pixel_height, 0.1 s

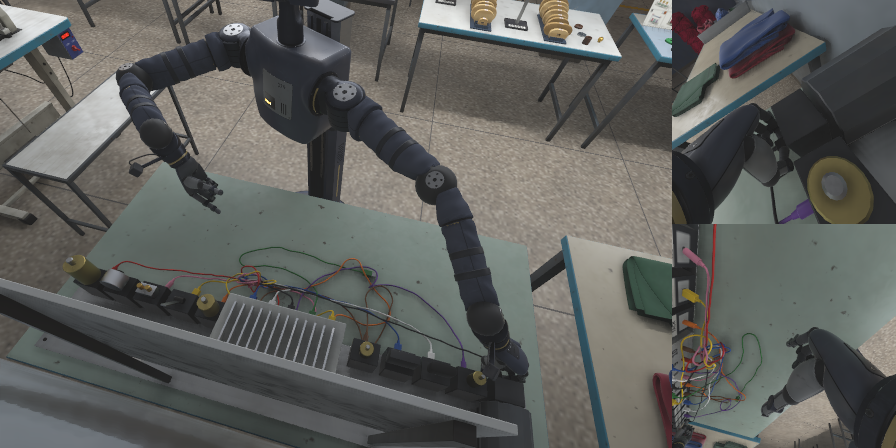R -291 713 558, 84 34 -41, -31 94 15, 71, tips 15 -12 123, 15 104 124, 6 43 74, -10 41 66, -22 40 59. L 438 835 138, -4 98 -19, -95 2 30, 4, tips 16 -33 106, 18 -60 109, 7 -45 63, -10 -43 55, -22 -42 50. Base. Camera 862, 4 82 57, 100 -5 0

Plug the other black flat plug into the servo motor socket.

R217201149500500500501t500500500i500501500m500500500r500500500l500500500 L494374025501500500496t504480488i505520486m500500500r500500500l500500500
